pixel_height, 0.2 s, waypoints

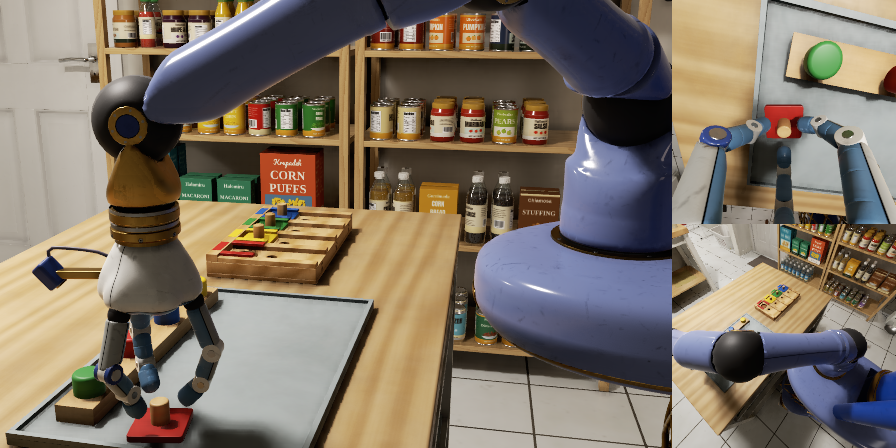R -165 335 619, 0 100 0, 52 0 85, 36, tips 0 -26 147, 23 13 147, -22 13 147. Base. Camera 384, 0 27 96, 100 0 0

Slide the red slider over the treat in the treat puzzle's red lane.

R158402034500499500479t500513500i491495500m508495500 B500500500
